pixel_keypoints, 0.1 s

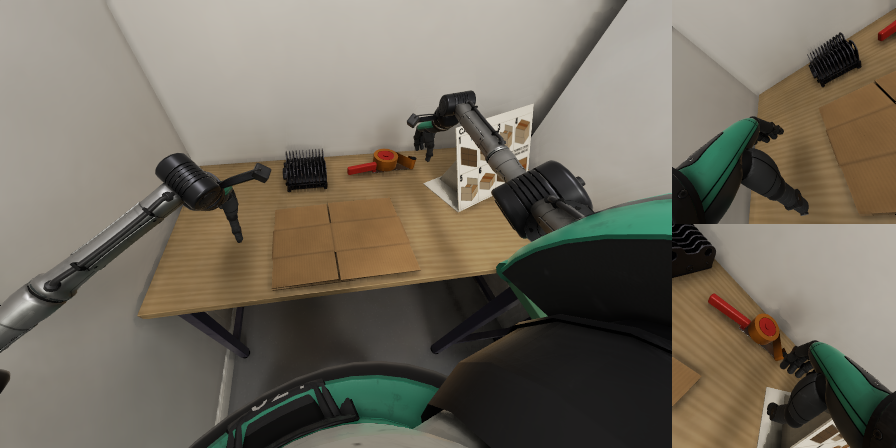R 296 -244 775, 17 64 75, -17 -73 66, 55, tips 15 12 124, 21 81 125, 4 82 125, -12 82 122, -28 84 109. L -239 -12 542, -1 65 76, 39 70 -60, 96, tips 15 12 123, 21 -106 124, 4 -106 125, -13 -107 122, -28 -104 102. Base. Camera 1426, 1 -65 -76

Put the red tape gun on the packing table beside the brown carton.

R593337497586397503580382494t500500500i500500500m500500500r500501500l501500500 L380431500
